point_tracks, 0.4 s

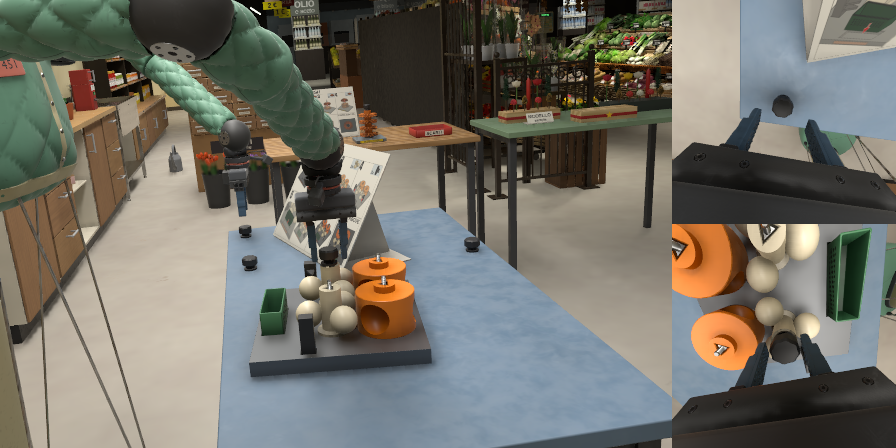R -13 57 1271, 8 96 27, -99 10 -7, 45. L -263 -42 1876, 7 96 27, 8 26 -96, 62. Base. Camera 1354, -8 -96 -27
0: (323.0, 191.7, 1.239)
1: (345.0, 250.7, 1.274)
2: (311.1, 254.2, 1.269)
10: (237.2, 166.4, 1.844)
11: (241.2, 211.6, 1.836)
12: (242.8, 204.6, 1.915)
base: (0.000, 0.000, 0.000)

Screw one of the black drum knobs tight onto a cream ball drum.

0: (323.0, 191.8, 1.238)
1: (337.7, 247.5, 1.296)
2: (317.6, 257.7, 1.246)
10: (237.2, 166.4, 1.843)
11: (241.1, 211.6, 1.836)
12: (242.8, 204.6, 1.915)
